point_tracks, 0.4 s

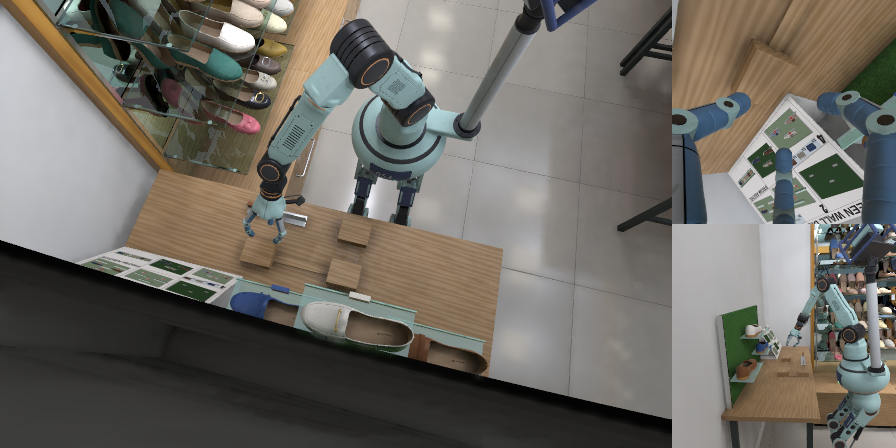R -207 21 1193, -21 68 70, -19 68 -71, 67, tips 0 -41 147, 36 20 147, -36 21 147. Base. Camera 1291, -1 -34 -94
0: (269.0, 200.9, 1.109)
1: (269.7, 220.3, 1.224)
2: (260.6, 240.3, 1.162)
3: (0.000, -0.041, 0.147)
4: (0.036, 0.020, 0.147)
5: (-0.036, 0.021, 0.147)
base: (0.000, 0.000, 0.000)

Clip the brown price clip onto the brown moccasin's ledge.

0: (262.1, 177.3, 1.173)
1: (262.9, 196.0, 1.291)
2: (253.8, 214.7, 1.231)
3: (0.000, -0.041, 0.146)
4: (0.036, 0.021, 0.147)
